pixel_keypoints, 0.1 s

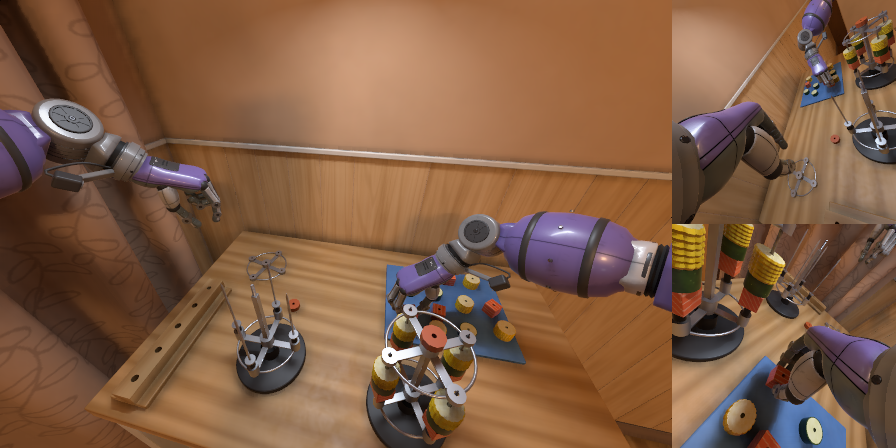R 166 191 546, 0 82 57, -100 0 -1, 24, tips 15 28 124, 23 67 125, 6 67 125, -10 42 57. L -261 -9 490, 10 74 67, -92 32 -22, 10, tips 15 -29 124, 15 -65 125, 7 -43 74, -10 -40 66. Base. Camera 533, 0 -82 -57

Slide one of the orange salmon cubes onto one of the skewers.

R586551460581612465567612465t500509498i499496499m500496499r500500500 L337411500360496499378487501t500501501i500500500m500500500r500500499 B500500500
